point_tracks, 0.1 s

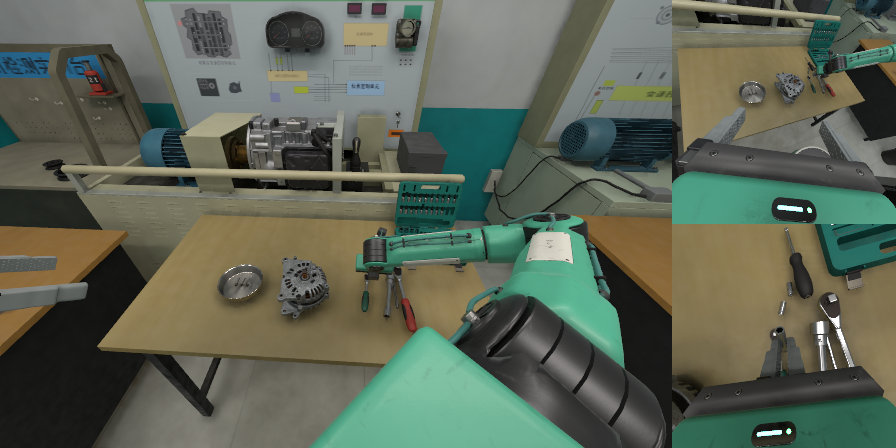R 125 162 874, 9 40 91, 99 7 -12, 10. L -391 74 362, 46 9 88, 85 23 -47, 110. Camera 735, 0 -79 -62
0: (373.7, 261.4, 0.765)
1: (367.4, 270.3, 0.876)
2: (376.3, 271.1, 0.872)
10: (-114.0, 286.6, 0.256)
11: (74.3, 292.0, 0.331)
12: (42.3, 261.4, 0.392)

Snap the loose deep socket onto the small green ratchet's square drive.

0: (372.7, 263.9, 0.763)
1: (368.1, 269.3, 0.878)
2: (374.1, 269.8, 0.876)
10: (-113.5, 286.4, 0.256)
11: (74.3, 291.9, 0.331)
12: (42.6, 261.3, 0.393)
